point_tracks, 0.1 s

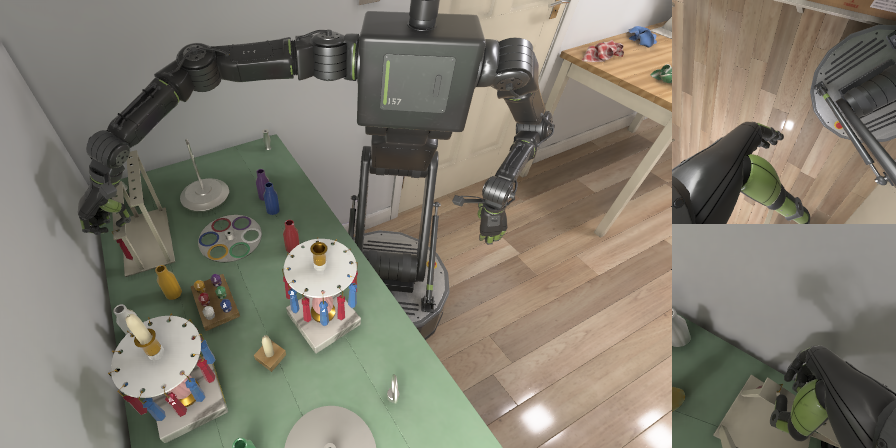R -545 13 993, 17 62 77, -91 39 -12, 11, tips 18 29 106, 17 66 108, 6 43 74, -10 40 66, -22 39 59. L 466 -10 1283, 18 -13 98, -12 -99 -11, 96, tips 15 12 123, 21 -106 124, 4 -106 125, -13 -107 122, -28 -104 102. Base. Camera 1630, -1 -69 -73
0: (82.2, 195.4, 0.901)
1: (120.0, 225.7, 0.994)
2: (107.9, 230.6, 0.991)
3: (0.018, 0.029, 0.106)
4: (0.017, 0.066, 0.108)
5: (0.006, 0.043, 0.074)
6: (-0.010, 0.040, 0.066)
7: (-0.022, 0.039, 0.059)
10: (488.4, 224.7, 1.166)
11: (479.7, 201.7, 1.277)
12: (482.6, 237.6, 1.289)
13: (0.015, 0.012, 0.123)
14: (0.021, -0.106, 0.124)
15: (0.004, -0.106, 0.125)
16: (-0.013, -0.107, 0.122)
17: (-0.028, -0.104, 0.102)
base: (0.000, 0.000, 0.000)

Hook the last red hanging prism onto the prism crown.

0: (82.3, 196.8, 0.902)
1: (120.1, 226.8, 0.995)
2: (107.9, 231.8, 0.992)
4: (0.017, 0.065, 0.108)
5: (0.006, 0.043, 0.073)
6: (-0.010, 0.040, 0.065)
7: (-0.021, 0.039, 0.059)
10: (488.3, 224.7, 1.166)
11: (479.6, 201.6, 1.277)
12: (482.5, 237.6, 1.289)
base: (0.000, 0.000, 0.001)
